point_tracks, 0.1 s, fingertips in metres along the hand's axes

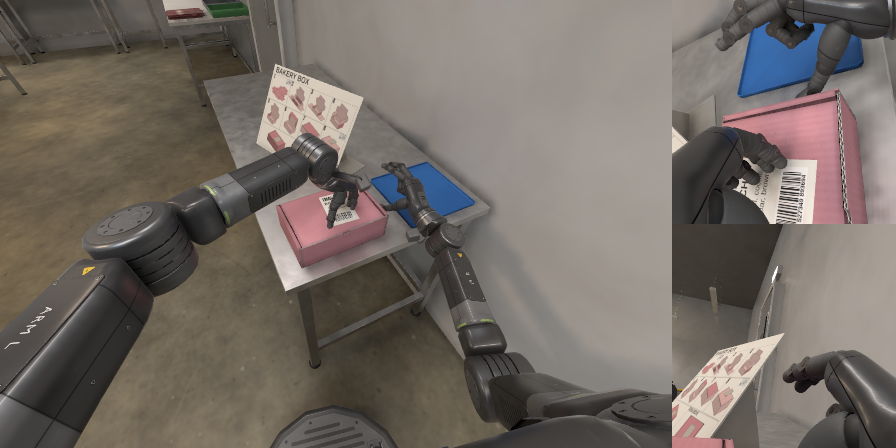R 135 -102 760, -65 -23 73, 10 -97 -21, 96, tips 17 -7 123, 24 106 124, 6 106 125, -10 41 65, -21 39 59. L 14 -26 700, -7 76 65, -55 51 -66, 85, tips 15 2 124, 21 -96 125, 6 -100 125, -12 -96 122, -28 -96 107. Base. Head -12 46. Camera 1403, 0 -67 -74
0: (420.5, 193.0, 0.672)
1: (380.2, 206.9, 0.772)
2: (386.1, 165.6, 0.747)
3 thumb: (0.017, -0.007, 0.123)
4 index: (0.024, 0.106, 0.124)
5 middle: (0.006, 0.106, 0.125)
6 ring: (-0.010, 0.041, 0.065)
7 little: (-0.021, 0.039, 0.059)
10: (344.9, 172.0, 0.622)
11: (328.9, 223.3, 0.665)
12: (350.7, 203.3, 0.735)
13 thumb: (0.015, 0.002, 0.124)
14 index: (0.021, -0.096, 0.125)
15 middle: (0.006, -0.100, 0.125)
16 ring: (-0.012, -0.096, 0.122)
17 little: (-0.028, -0.096, 0.107)
base: (0.000, 0.000, 0.000)
head: (-0.210, 0.804)

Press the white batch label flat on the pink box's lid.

0: (420.2, 193.0, 0.673)
1: (380.0, 206.9, 0.773)
2: (385.9, 165.6, 0.748)
3 thumb: (0.018, -0.007, 0.123)
10: (335.2, 175.3, 0.627)
11: (319.5, 226.4, 0.667)
12: (342.1, 206.4, 0.740)
13 thumb: (0.015, 0.003, 0.124)
15 middle: (0.003, -0.102, 0.126)
17 little: (-0.027, -0.097, 0.107)
base: (0.000, 0.000, 0.001)
